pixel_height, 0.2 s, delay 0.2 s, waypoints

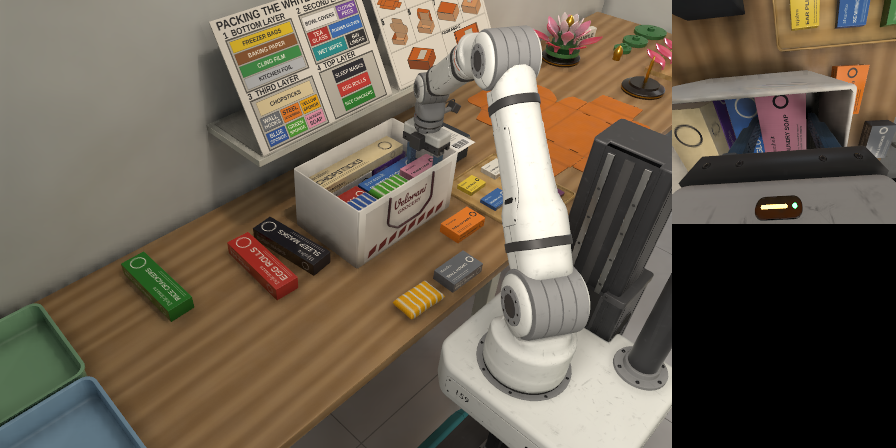R 218 863 1216, 0 100 0, 68 0 -73, 67. Base. Camera 986, 0 65 76, 100 0 0

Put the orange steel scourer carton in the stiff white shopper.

R423157154500500500500 B501500500
